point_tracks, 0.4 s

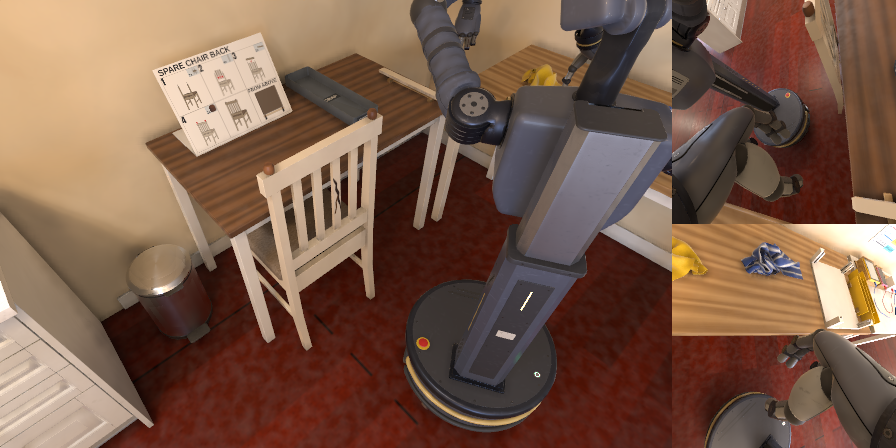R 684 -389 1155, -18 67 72, 98 7 17, 51, tips 15 14 124, 24 80 125, 7 80 125, -10 41 66, -21 39 59. L 395 -568 1325, 9 52 85, 31 -82 47, 52, tips 15 -14 124, 24 -80 125, 6 -80 125, -10 -41 66, -22 -39 59. Base. Camera 1641, -2 -67 -74
0: (602.1, 44.9, 1.069)
1: (563.8, 84.9, 1.148)
2: (585.7, 88.2, 1.161)
3: (0.015, 0.014, 0.124)
4: (0.024, 0.080, 0.125)
5: (0.007, 0.080, 0.125)
6: (-0.010, 0.041, 0.066)
7: (-0.021, 0.039, 0.059)
10: (462.3, 14.2, 1.223)
11: (457.6, 42.7, 1.341)
12: (453.8, 56.3, 1.308)
13: (0.015, -0.014, 0.124)
14: (0.024, -0.080, 0.125)
15: (0.006, -0.080, 0.125)
16: (-0.010, -0.041, 0.066)
17: (-0.022, -0.039, 0.059)
base: (0.000, 0.000, 0.000)

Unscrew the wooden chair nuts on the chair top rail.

0: (601.9, 45.0, 1.069)
1: (563.4, 84.9, 1.148)
2: (585.4, 88.3, 1.161)
3: (0.015, 0.013, 0.124)
6: (-0.010, 0.040, 0.066)
7: (-0.021, 0.039, 0.060)
10: (462.3, 14.2, 1.222)
11: (457.6, 42.7, 1.341)
12: (453.8, 56.3, 1.307)
13: (0.015, -0.013, 0.124)
16: (-0.010, -0.041, 0.067)
17: (-0.021, -0.039, 0.060)
base: (0.033, 0.004, 0.262)
